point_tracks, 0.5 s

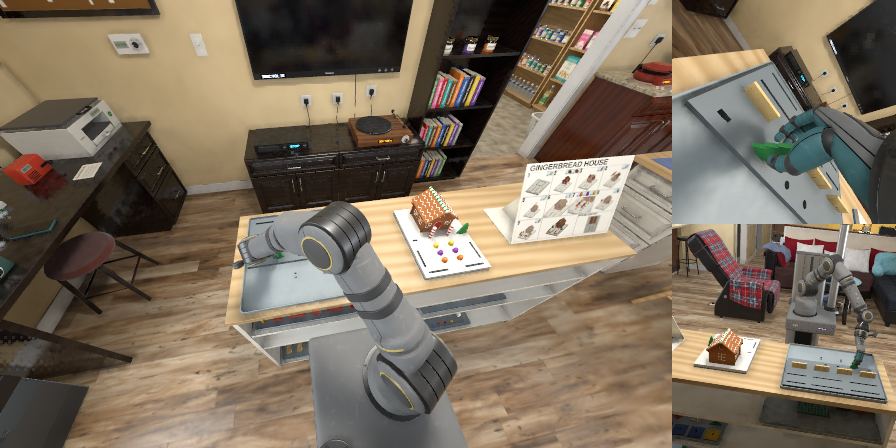R -209 96 782, 16 58 80, -18 -78 61, 19, tips 13 25 104, 20 56 105, 5 56 105. Base. Camera 1555, 0 -65 -76
0: (260.3, 231.6, 0.687)
1: (275.1, 255.6, 0.770)
2: (274.9, 246.1, 0.794)
3: (0.013, 0.025, 0.104)
4: (0.020, 0.056, 0.105)
5: (0.005, 0.056, 0.105)
base: (0.000, 0.000, 0.000)

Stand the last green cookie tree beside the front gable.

0: (260.6, 232.4, 0.689)
1: (275.2, 254.3, 0.777)
2: (275.1, 248.4, 0.792)
3: (0.013, 0.032, 0.105)
4: (0.020, 0.049, 0.105)
5: (0.005, 0.048, 0.105)
